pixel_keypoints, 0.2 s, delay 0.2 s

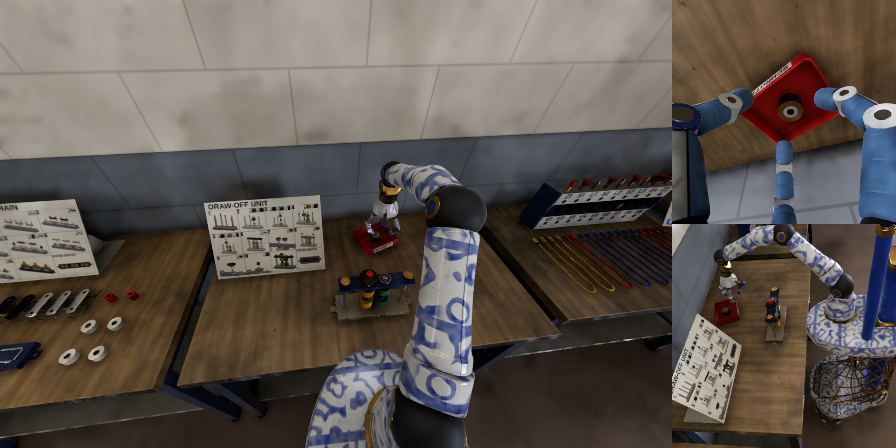R 176 16 871, 0 68 73, -74 -49 46, 62, tips 0 -39 147, 34 19 146, -33 20 147. Base. Camera 1621, 0 -73 -68

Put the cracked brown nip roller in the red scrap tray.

R549470492555514488534496495t500500500i500500500m500501500 B500500500
